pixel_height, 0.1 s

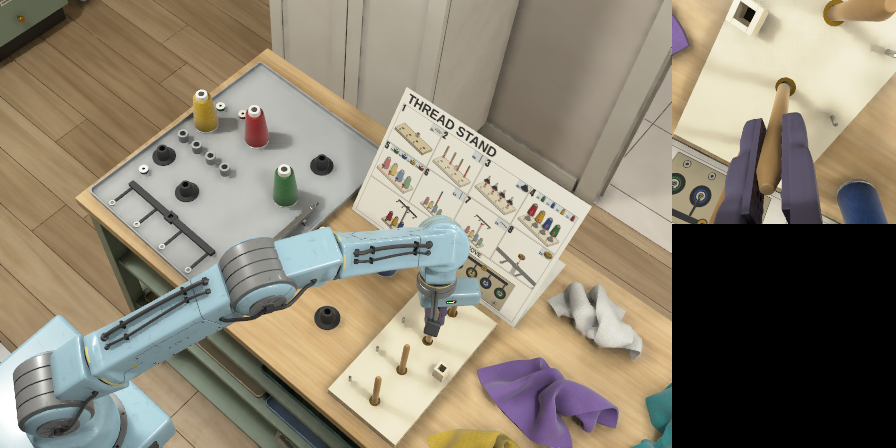R 203 1343 656, 2 97 -24, -100 0 -6, 10. Base. Camera 1464, 2 84 54, 100 -2 0

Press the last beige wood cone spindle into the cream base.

R431318119500500500490 B500500500
